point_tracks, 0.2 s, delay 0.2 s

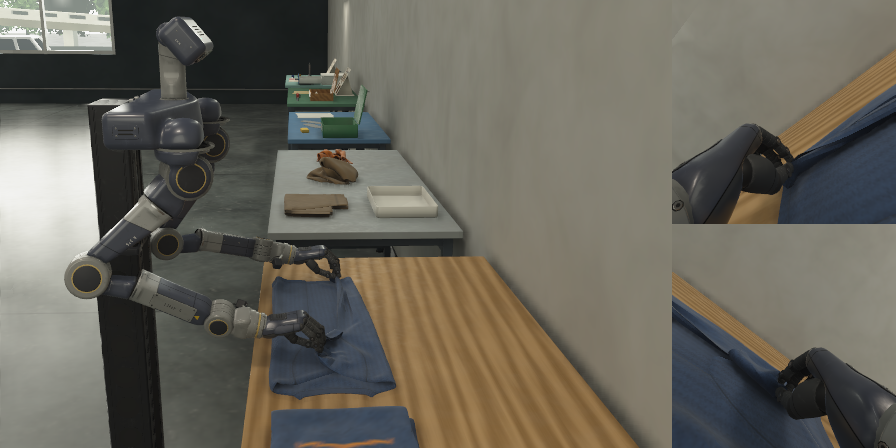R -48 288 1635, 63 72 28, 77 -63 -10, 0, tips 17 48 121, 22 61 126, 4 57 124, -12 54 122, -27 56 110. L -7 158 2113, 63 72 28, -77 63 10, 0, tips 19 -47 122, 24 -60 127, 4 -53 125, -12 -50 121, -28 -52 109. Base. Camera 1572, 1 -96 -28
0: (281.5, 310.0, 1.601)
1: (311.5, 347.5, 1.636)
2: (317.9, 342.3, 1.634)
3: (0.017, 0.048, 0.121)
4: (0.022, 0.061, 0.126)
5: (0.004, 0.057, 0.124)
6: (-0.012, 0.054, 0.122)
7: (-0.027, 0.056, 0.110)
10: (307.6, 246.6, 2.079)
11: (330.3, 276.6, 2.114)
12: (335.3, 272.5, 2.112)
13: (0.019, -0.047, 0.122)
14: (0.024, -0.060, 0.127)
15: (0.004, -0.053, 0.125)
16: (-0.012, -0.050, 0.121)
17: (-0.028, -0.052, 0.109)
base: (0.000, 0.000, 0.000)

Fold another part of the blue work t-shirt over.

0: (279.5, 308.9, 1.599)
1: (305.8, 349.4, 1.635)
2: (319.6, 338.2, 1.631)
3: (0.015, 0.027, 0.125)
4: (0.021, 0.064, 0.125)
5: (0.004, 0.064, 0.125)
6: (-0.012, 0.063, 0.122)
7: (-0.028, 0.065, 0.110)
10: (306.3, 245.9, 2.079)
11: (326.6, 277.9, 2.115)
12: (336.5, 269.9, 2.111)
13: (0.015, -0.029, 0.125)
14: (0.021, -0.063, 0.125)
15: (0.004, -0.064, 0.126)
16: (-0.012, -0.063, 0.121)
17: (-0.028, -0.064, 0.109)
